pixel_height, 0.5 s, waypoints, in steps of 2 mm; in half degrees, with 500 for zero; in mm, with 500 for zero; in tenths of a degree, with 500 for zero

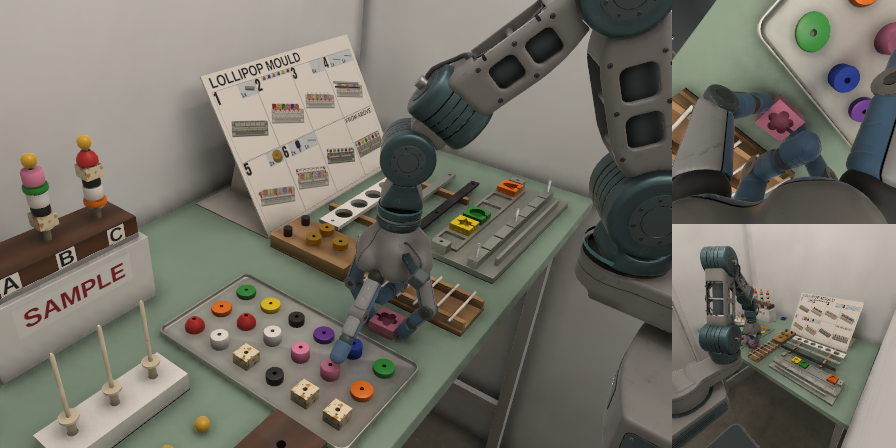R 96 565 667, -3 100 -5, -84 0 54, 35, tips 0 -31 157, 129 0 133, 0 23 158, 23 0 99. Base. Camera 1434, 2 52 85, 100 -4 0

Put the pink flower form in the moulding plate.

R385309442500500500485t500512497i500500500m500490496r500500500
